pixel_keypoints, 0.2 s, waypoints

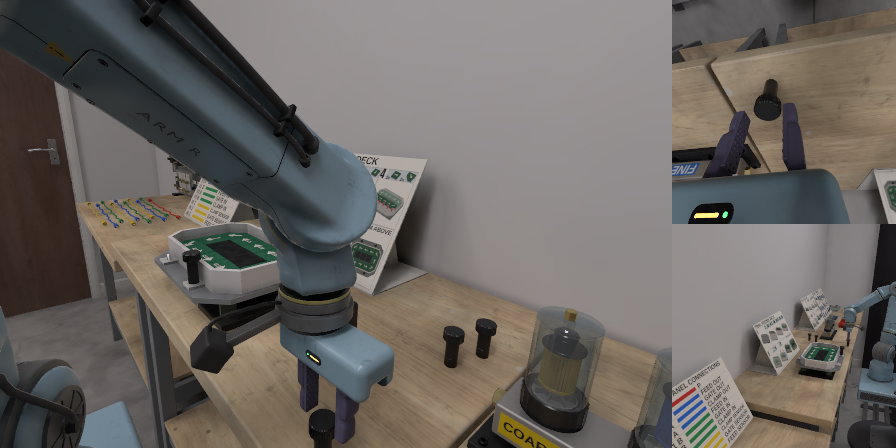R -22 170 336, -3 97 25, -70 -20 69, 38. Base. Camera 315, 2 -97 -26

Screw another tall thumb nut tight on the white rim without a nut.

R477607506497800508458751507
